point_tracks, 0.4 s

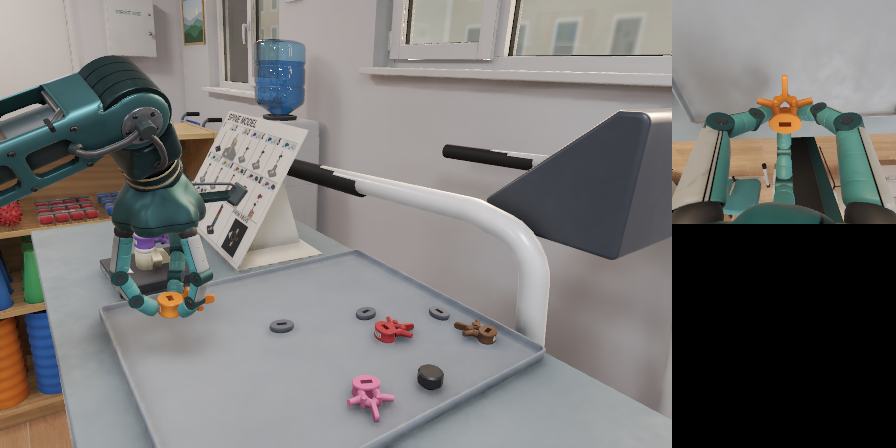R -200 90 551, -3 95 31, 4 31 -95, 30, tips 0 -24 153, 23 13 152, -16 9 152. Base. Camera 1231, 4 -95 -31
0: (158.7, 201.4, 0.514)
1: (173.5, 288.9, 0.575)
2: (160.8, 308.3, 0.528)
3: (0.000, -0.024, 0.153)
4: (0.023, 0.013, 0.152)
5: (-0.016, 0.009, 0.152)
base: (0.000, 0.000, 0.000)

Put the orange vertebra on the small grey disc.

0: (148.4, 137.4, 0.542)
1: (161.3, 229.0, 0.596)
2: (152.6, 238.3, 0.563)
3: (0.000, -0.020, 0.152)
4: (0.019, 0.011, 0.151)
5: (-0.013, 0.008, 0.150)
base: (0.000, 0.000, 0.001)
